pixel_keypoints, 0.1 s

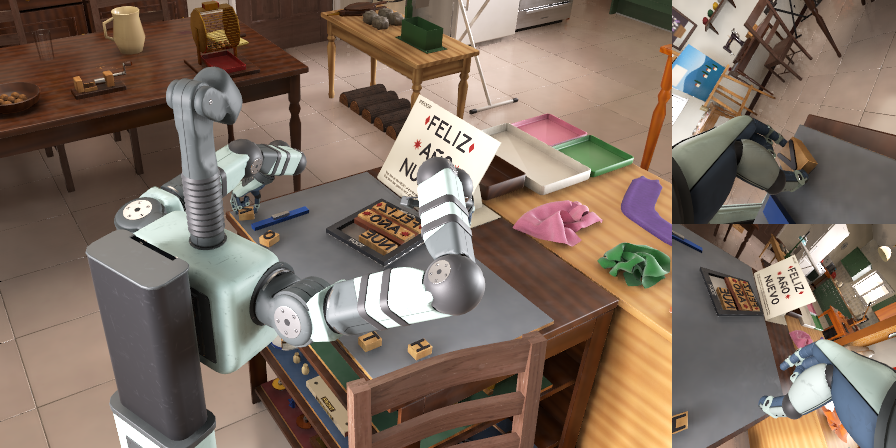R 234 28 1460, 0 83 56, 38 -51 77, 28, tips 12 11 104, 12 68 105, 5 37 63, -8 34 56. L -250 -39 1995, -1 83 55, 99 -8 13, 23, tips 13 -14 104, 12 -63 105, 5 -36 57, -8 -34 51. Base. Camera 1108, 0 -83 -55

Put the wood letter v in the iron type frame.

R619443500610527502616511498t500500500i500500500m500500500r500500499 L407420500414477499404477500t501487498i501512498m500500497r500499498 B500500500
